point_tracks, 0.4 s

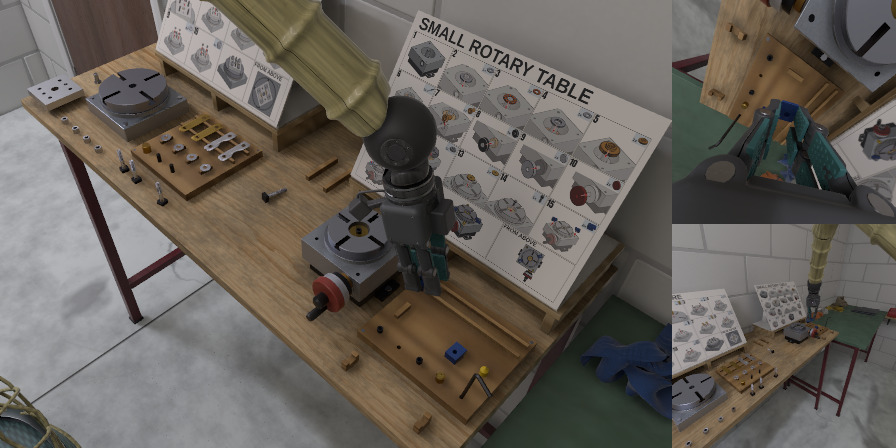R 127 70 858, 23 77 60, 47 -63 62, 20. Base. Camera 1650, 0 -70 -71
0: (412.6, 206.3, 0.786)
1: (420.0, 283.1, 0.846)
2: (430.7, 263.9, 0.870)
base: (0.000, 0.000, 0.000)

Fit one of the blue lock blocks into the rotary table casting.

0: (404.5, 181.1, 0.807)
1: (417.2, 250.2, 0.877)
2: (419.8, 240.4, 0.891)
